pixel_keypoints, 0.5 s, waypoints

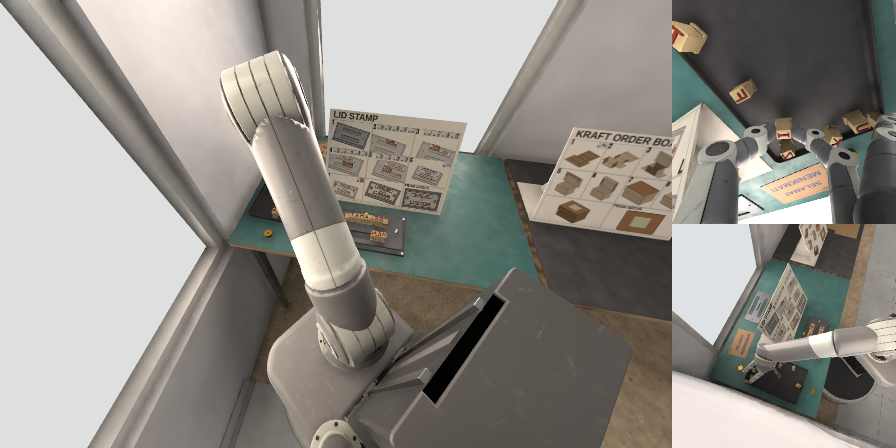R -121 -207 928, 10 50 86, -70 -58 41, 17, tips 0 -22 176, 30 121 160, 0 18 178, -30 124 158. Base. Head -42 54. Camera 679, 0 -59 -81

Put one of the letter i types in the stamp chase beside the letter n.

R460373433470415444465411437t500510497i500487510m500485494r500485512 B500500500
